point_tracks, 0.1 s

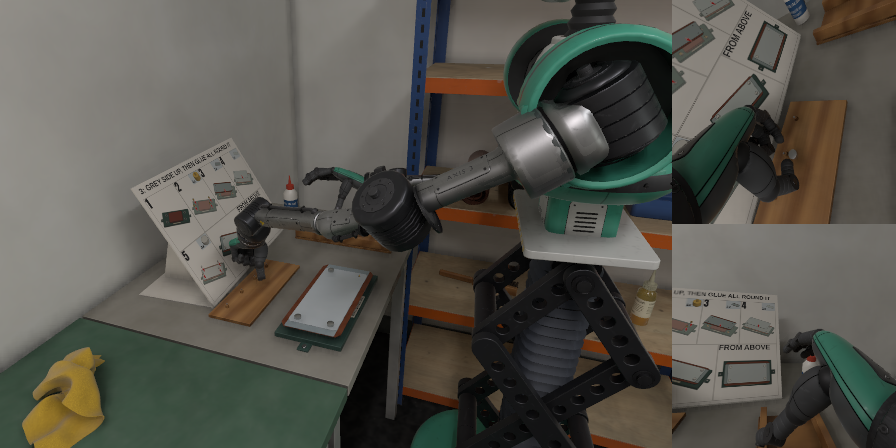R -49 -77 1234, -79 61 8, -57 -77 29, 96, tips 15 -23 117, 21 97 124, 4 111 124, -13 106 120, -28 114 95. L -185 117 1057, 0 90 43, 36 40 -84, 13, tips 17 -27 107, 18 -67 108, 6 -43 74, -10 -40 66, -21 -39 60. Base. Camera 579, -1 -90 -43
0: (351.4, 167.9, 1.225)
1: (329.0, 210.9, 1.217)
2: (305.5, 179.4, 1.251)
3: (0.015, -0.023, 0.117)
4: (0.021, 0.097, 0.124)
5: (0.004, 0.111, 0.124)
6: (-0.013, 0.106, 0.120)
7: (-0.028, 0.114, 0.095)
10: (253.0, 226.9, 1.006)
11: (258.4, 276.1, 1.043)
12: (255.4, 269.2, 1.071)
13: (0.017, -0.027, 0.107)
14: (0.018, -0.067, 0.108)
15: (0.006, -0.043, 0.074)
16: (-0.010, -0.040, 0.066)
17: (-0.021, -0.039, 0.060)
base: (0.000, 0.000, 0.000)

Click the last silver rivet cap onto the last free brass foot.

0: (351.4, 167.9, 1.225)
1: (329.0, 210.9, 1.218)
2: (305.6, 179.5, 1.252)
5: (0.004, 0.110, 0.124)
10: (253.9, 232.0, 1.013)
11: (259.4, 280.8, 1.050)
12: (256.3, 273.7, 1.078)
15: (0.006, -0.044, 0.074)
16: (-0.010, -0.040, 0.065)
